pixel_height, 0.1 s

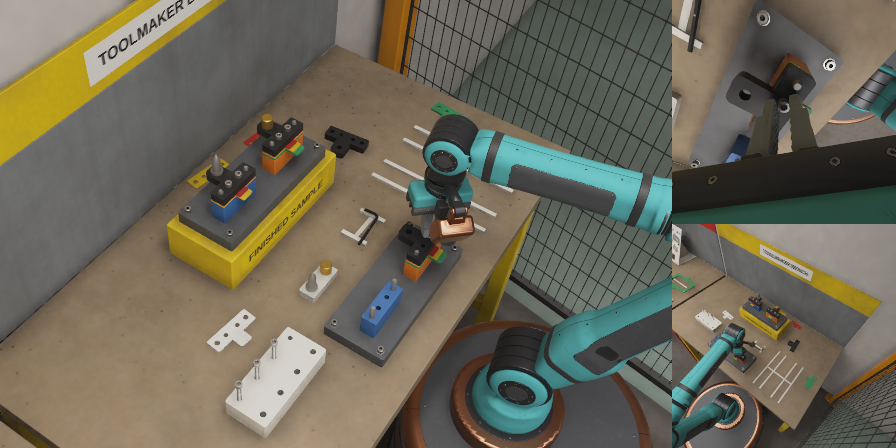R 261 1180 1017, 0 100 0, 98 0 21, 12. Camera 1292, 5 76 65, 100 -7 0

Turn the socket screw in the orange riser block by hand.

R430228112500502500496
